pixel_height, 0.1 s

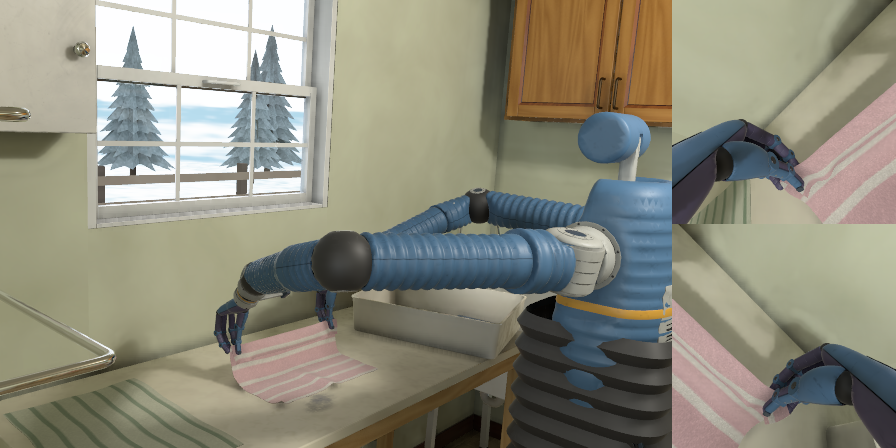R 9 610 1889, 1 100 -1, -73 1 68, 0, tips 15 29 145, 23 45 142, 6 43 143, -10 42 137. L -233 609 1634, 1 100 0, 74 0 -67, 2, tips 15 -30 144, 24 -47 143, 5 -46 142, -11 -43 139. Camera 703, 1 16 99, 100 -5 0

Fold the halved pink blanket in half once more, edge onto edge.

R325322089500500500499t501513499i497493497m500495497r500500500 L232347091500500500498t501485499i498508497m500503498r500502499
